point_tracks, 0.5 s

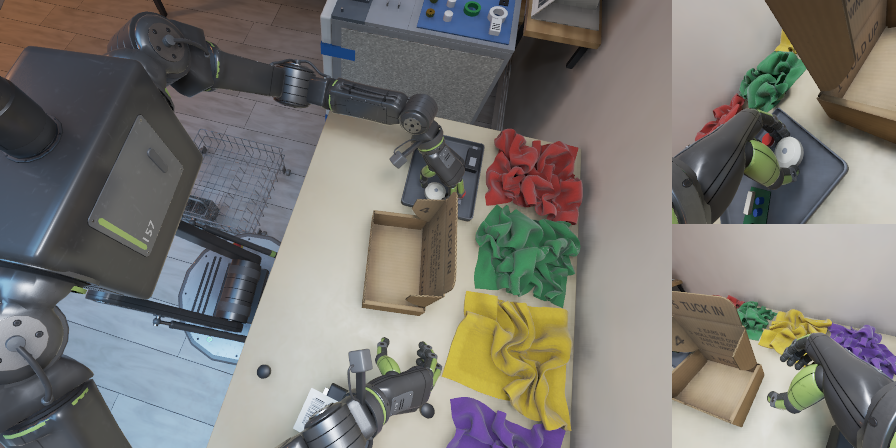R 122 220 623, 10 -27 96, 99 14 -6, 51, tips 16 14 125, 21 79 125, 4 80 125, -12 80 122, -27 82 110. L 249 -84 872, 2 38 92, -81 -54 24, 45, tips 15 -17 124, 24 -77 125, 6 -78 125, -9 -40 58, -21 -40 53. Base. Camera 1615, -1 -37 -93
0: (410.4, 396.6, 0.508)
1: (383.4, 343.0, 0.625)
2: (423.0, 349.5, 0.621)
3: (0.016, 0.014, 0.125)
4: (0.021, 0.079, 0.125)
5: (0.004, 0.080, 0.125)
6: (-0.012, 0.080, 0.122)
7: (-0.027, 0.082, 0.110)
10: (448.1, 163.5, 0.762)
11: (423.4, 182.8, 0.880)
12: (446.1, 196.2, 0.865)
13: (0.015, -0.017, 0.124)
14: (0.024, -0.077, 0.125)
15: (0.006, -0.078, 0.125)
16: (-0.009, -0.040, 0.058)
17: (-0.021, -0.040, 0.053)
base: (0.000, 0.000, 0.000)

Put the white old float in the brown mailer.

0: (410.5, 396.7, 0.508)
1: (383.4, 343.1, 0.625)
2: (423.0, 349.6, 0.621)
4: (0.021, 0.080, 0.125)
5: (0.004, 0.079, 0.125)
6: (-0.012, 0.081, 0.122)
10: (452.0, 156.1, 0.735)
11: (428.6, 178.5, 0.851)
12: (446.7, 189.1, 0.839)
13: (0.016, -0.034, 0.121)
14: (0.023, -0.069, 0.124)
15: (0.006, -0.069, 0.123)
16: (-0.010, -0.042, 0.056)
17: (-0.021, -0.041, 0.051)
